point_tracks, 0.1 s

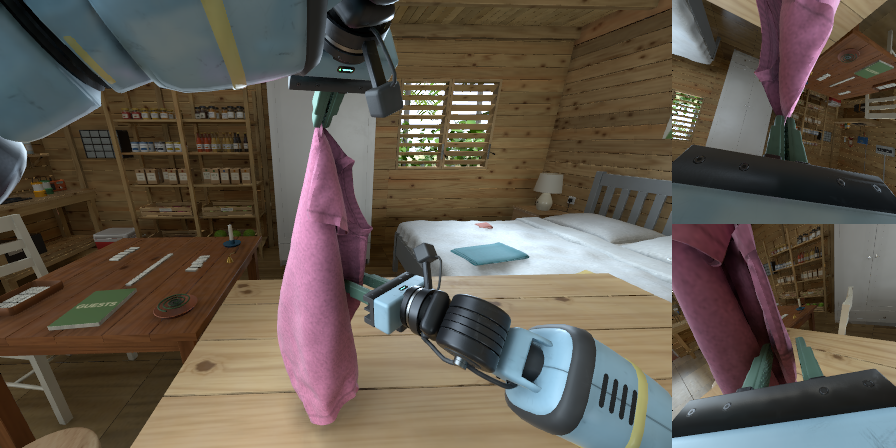R 36 108 475, -65 -13 75, 75 -20 62, 33. L -20 -154 364, -25 26 93, -96 9 -28, 2. Base. Head 0 18. Camera 1325, 0 -95 -31
0: (410.2, 304.4, 0.385)
1: (343.9, 285.8, 0.458)
2: (363.9, 276.1, 0.491)
10: (344.8, 37.3, 0.252)
11: (313.4, 115.7, 0.361)
12: (328.6, 116.1, 0.367)
base: (0.000, 0.000, 0.000)
head: (0.001, 0.314)

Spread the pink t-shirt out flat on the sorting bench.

0: (409.7, 304.8, 0.384)
1: (344.9, 285.4, 0.460)
2: (362.0, 277.0, 0.488)
10: (344.9, 37.1, 0.251)
11: (312.6, 115.5, 0.360)
12: (329.4, 115.9, 0.367)
